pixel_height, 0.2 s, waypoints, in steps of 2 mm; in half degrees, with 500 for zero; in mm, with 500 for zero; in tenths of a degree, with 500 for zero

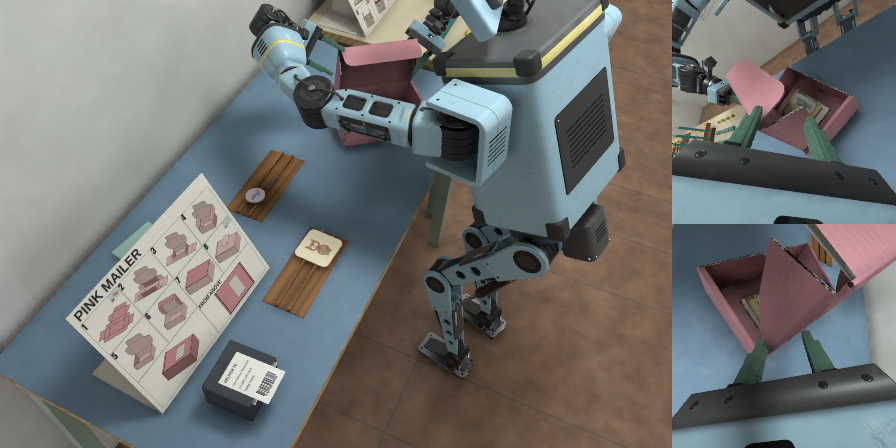R 205 1107 1525, -56 70 -44, -81 -57 13, 50. L -8 1005 1413, 83 56 1, -47 72 -51, 59. Base. Camera 2041, 0 77 64, 100 0 0

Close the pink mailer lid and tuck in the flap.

R404065467500501500498 L341059515501500501501 B500500500
